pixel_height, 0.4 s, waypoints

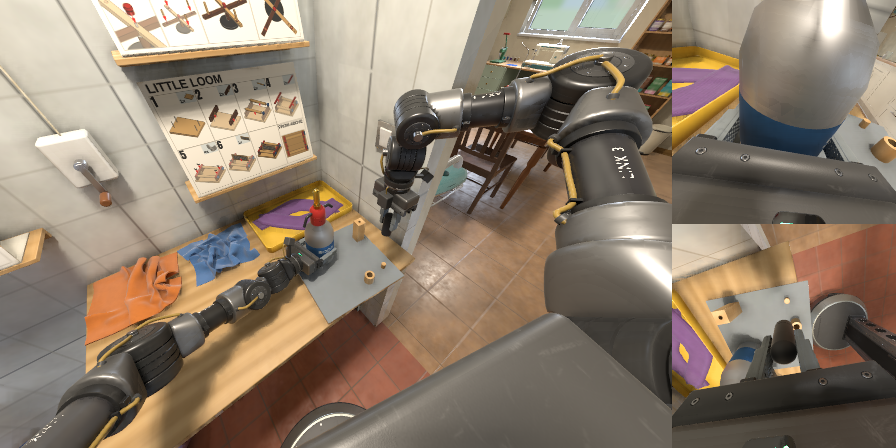R 147 440 451, 0 100 0, 57 0 -82, 29. L -48 603 509, 64 17 75, 76 0 -65, 92. Base. Head -22 45. Camera 668, 0 70 71, 100 0 0

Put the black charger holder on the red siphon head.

R357178356500464500494 L321243064500500500488 B500500500 E499500
